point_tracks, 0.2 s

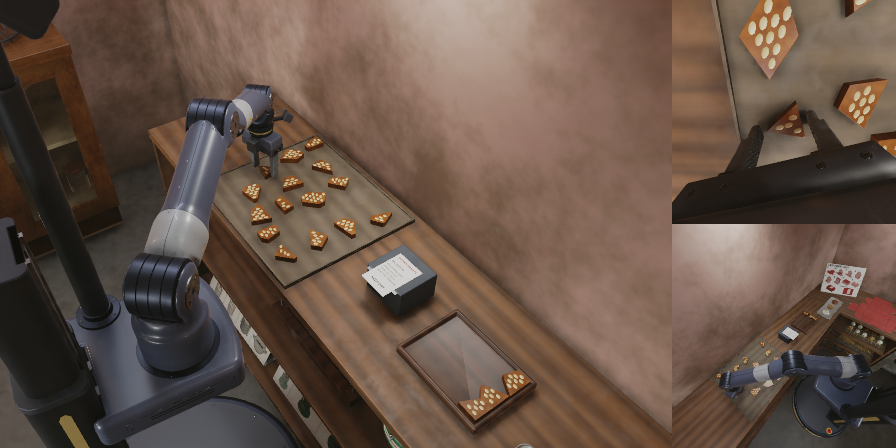R -200 -160 1751, 0 72 69, 78 43 -45, 60. Base. Camera 1130, 0 -72 -69
0: (260.1, 130.9, 1.668)
1: (253.5, 160.5, 1.769)
2: (274.3, 171.6, 1.733)
base: (0.000, 0.000, 0.000)

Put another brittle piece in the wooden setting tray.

0: (260.1, 130.7, 1.669)
1: (254.1, 160.7, 1.769)
2: (273.6, 171.1, 1.735)
